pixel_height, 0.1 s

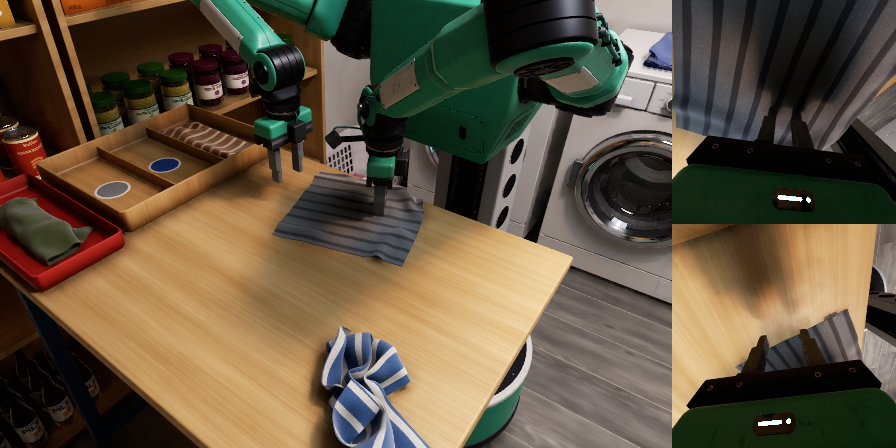R -102 494 879, 1 100 0, 65 -1 76, 47. L 82 537 814, -1 100 0, 17 0 99, 22. Base. Camera 551, 0 58 81, 100 1 0

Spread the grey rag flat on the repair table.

R286170057 L386200013500490500501 B500500500
